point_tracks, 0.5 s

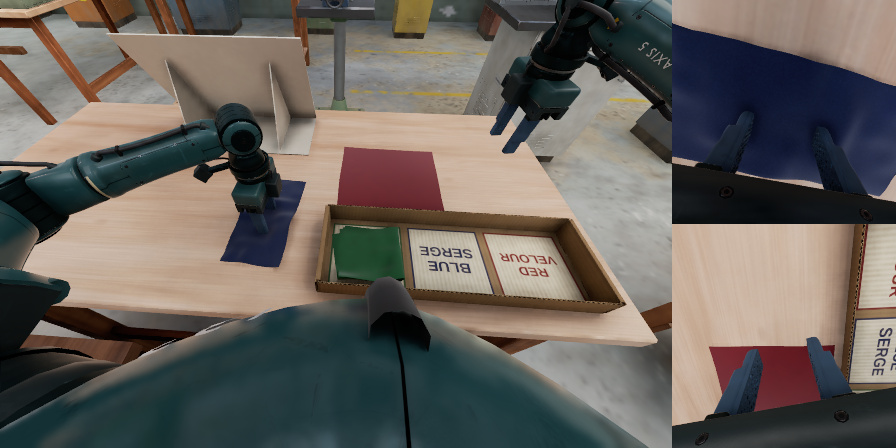R 325 -167 490, 0 56 83, 8 82 -56, 44. L -152 -17 557, -1 62 79, 10 -78 61, 58. Base. Head 10 52. Camera 442, 0 -62 -79
0: (546.2, 70.9, 0.391)
1: (495.9, 126.5, 0.508)
2: (511.1, 147.7, 0.472)
10: (252.0, 172.8, 0.462)
11: (270.4, 202.0, 0.581)
12: (260.8, 229.2, 0.533)
base: (0.000, 0.000, 0.000)
head: (0.175, 0.907)

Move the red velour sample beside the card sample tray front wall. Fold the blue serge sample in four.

0: (521.8, 72.0, 0.393)
1: (476.8, 127.6, 0.510)
2: (489.9, 148.5, 0.473)
10: (250.5, 169.4, 0.456)
11: (269.1, 200.0, 0.574)
12: (260.0, 226.3, 0.528)
head: (0.173, 0.907)
